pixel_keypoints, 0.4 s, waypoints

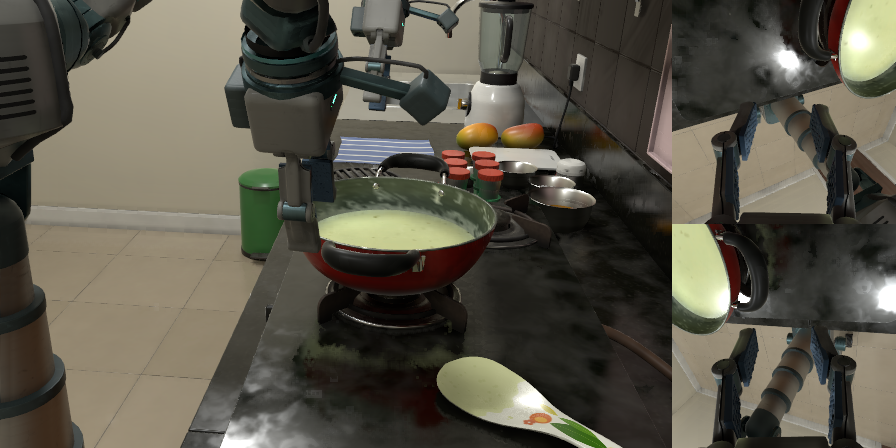R -20 -11 554, 7 71 70, -20 70 -68, 48. L 57 -185 986, -12 99 -1, -19 -4 -98, 48. Base. Camera 392, 1 -93 -37

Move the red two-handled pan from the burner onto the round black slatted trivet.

R471314547499431546481520560 L573210486559318473564339474 B500500500
